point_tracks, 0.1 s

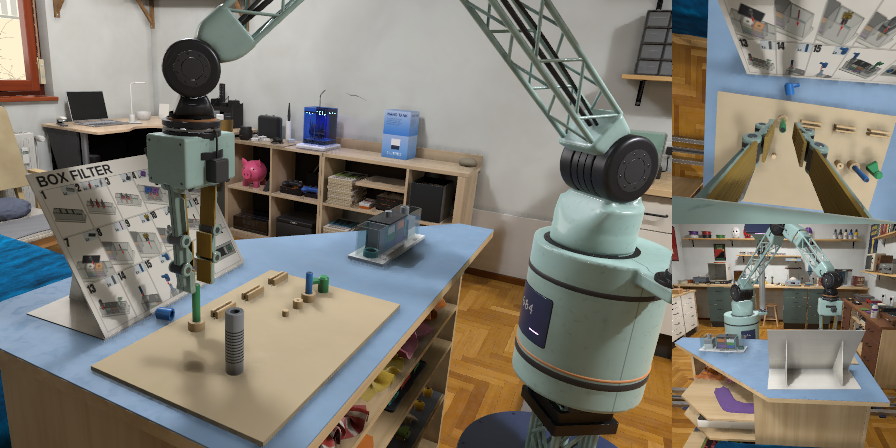R -241 85 893, -5 95 29, 46 -24 85, 36. Base. Camera 465, 6 -96 -29
0: (193.1, 204.8, 0.857)
1: (183.3, 277.5, 0.869)
2: (206.0, 267.2, 0.917)
base: (0.000, 0.000, 0.000)

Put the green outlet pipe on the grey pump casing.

0: (193.6, 213.6, 0.862)
1: (183.5, 285.8, 0.873)
2: (206.1, 275.1, 0.921)
